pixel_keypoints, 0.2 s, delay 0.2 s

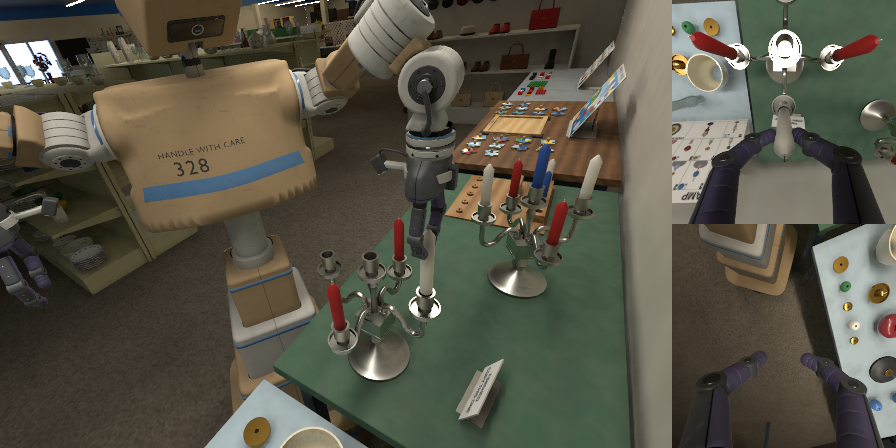R -479 106 525, 12 84 53, 55 39 -74, 38, tips 0 -28 146, 0 27 147. L 139 33 496, 12 85 52, 56 -49 67, 15, tips 0 16 145, 0 -15 146. Base. Camera 637, -12 -84 -53

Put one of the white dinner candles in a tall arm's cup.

R156504500t500500500i500500499 L591430508592530497587542518t500489496i500515493 B500500500
